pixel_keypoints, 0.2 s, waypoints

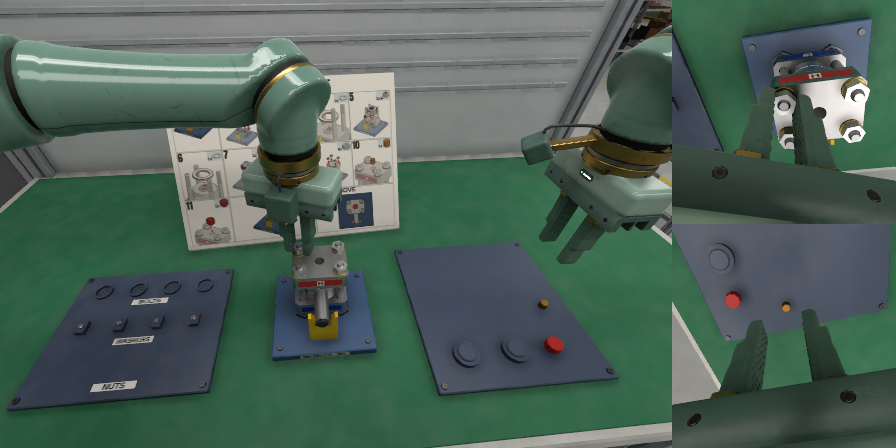R 294 26 405, 0 75 66, -8 -66 74, 30. L -53 28 440, -1 75 67, 96 19 -21, 16. Base. Camera 431, 0 -75 -67

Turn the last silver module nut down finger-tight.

R776407499733548500710508500 L455421500465538486459518516 B500500500
